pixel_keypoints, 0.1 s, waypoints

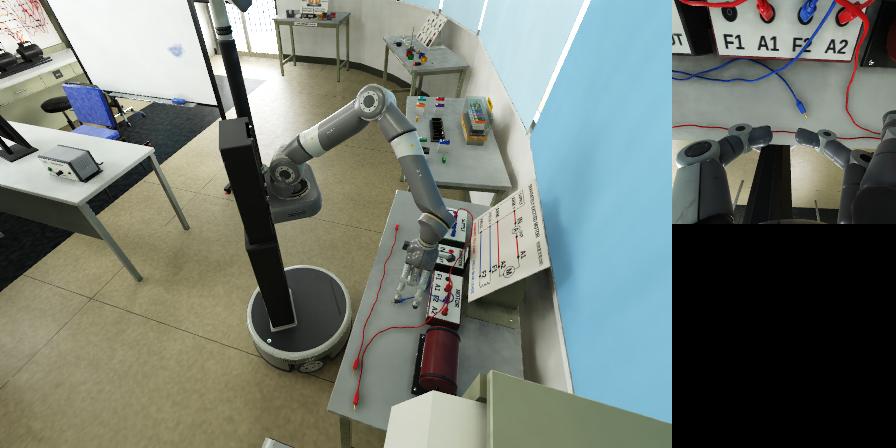R 270 178 1136, -8 67 74, -33 68 -66, 27, tips 0 -26 158, 30 124 157, 0 24 160, -30 125 157. Base. Camera 1062, -3 -71 -70

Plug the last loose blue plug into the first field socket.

R583550506571571506569590497t500500500i500500500m500500500r500500500 B500500500
